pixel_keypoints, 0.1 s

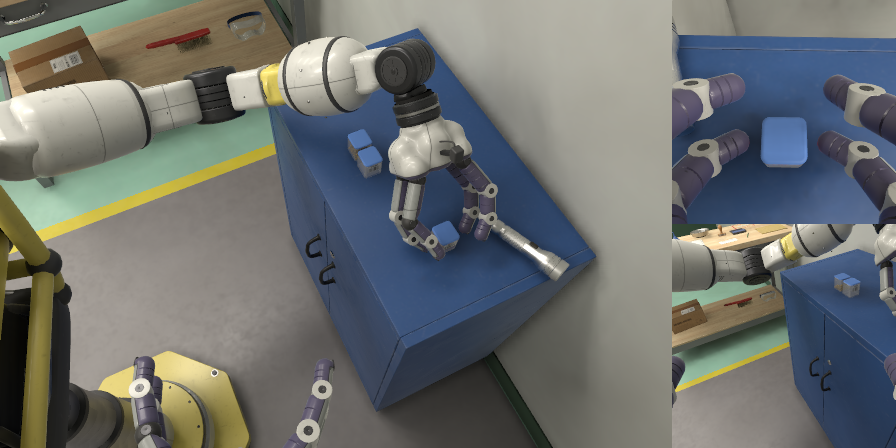R -134 214 675, -3 -75 66, 100 4 9, 202, tips 29 -117 235, 29 116 235, -29 116 235, -29 -116 235. L 227 24 994, 31 90 30, -90 38 -20, 70, tips 29 48 235, 29 -48 235, -29 -48 234, -29 48 234. Camera 951, 0 -47 -88

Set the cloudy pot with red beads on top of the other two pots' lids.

L598433500594529501631505499t500497500i500503500m500503500r500497500
